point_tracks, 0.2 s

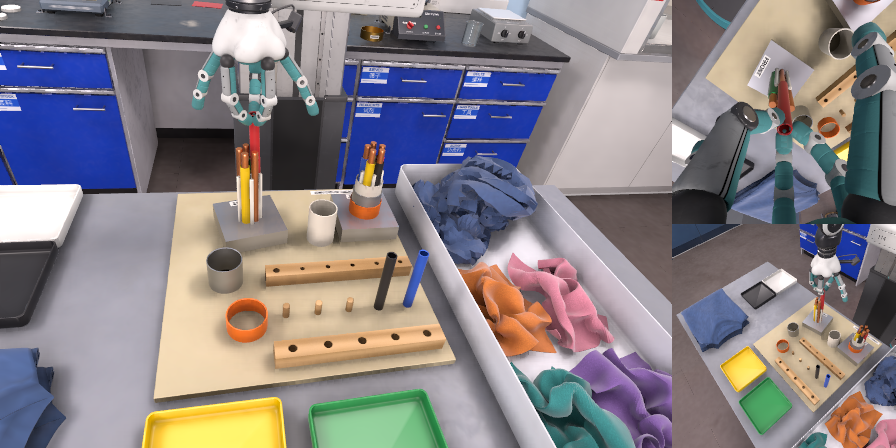R -128 -171 665, -8 78 62, 4 62 -78, 10, tips 0 -13 146, 92 -30 144, 8 11 146, -8 10 146, -89 -29 145. Camera 548, 11 -77 -63
0: (248.9, 30.4, 0.591)
1: (253.4, 108.5, 0.677)
2: (251.2, 116.7, 0.653)
3: (0.000, -0.013, 0.146)
4: (0.092, -0.030, 0.144)
5: (0.008, 0.011, 0.146)
6: (-0.008, 0.010, 0.146)
7: (-0.089, -0.029, 0.145)

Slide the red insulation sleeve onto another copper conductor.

0: (249.0, 34.6, 0.595)
1: (253.1, 113.1, 0.677)
2: (251.7, 118.7, 0.661)
3: (0.001, -0.003, 0.141)
5: (0.002, 0.003, 0.141)
6: (-0.002, 0.003, 0.141)
